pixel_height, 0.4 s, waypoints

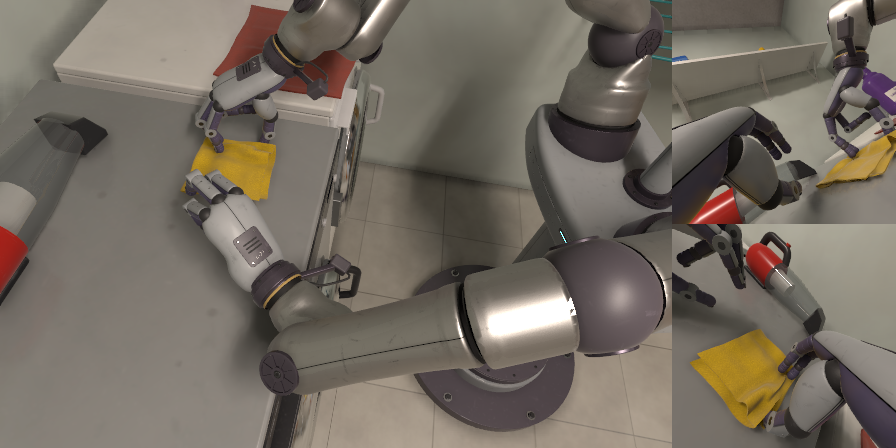R -129 553 536, -9 100 -2, -98 -9 -20, 57, tips 16 15 137, 26 89 138, 5 89 138, -11 31 88. L -149 511 372, -62 47 63, 33 88 -34, 40, tips 17 -23 137, 25 -80 138, 6 -80 138, -11 -31 88. Camera 574, 4 83 56, 100 -5 0

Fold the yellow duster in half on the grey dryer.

R241140018500500500527t500483500i501510500m500511500r500500500 L208203063500500500501t500501499i500500500m500500500r500500500
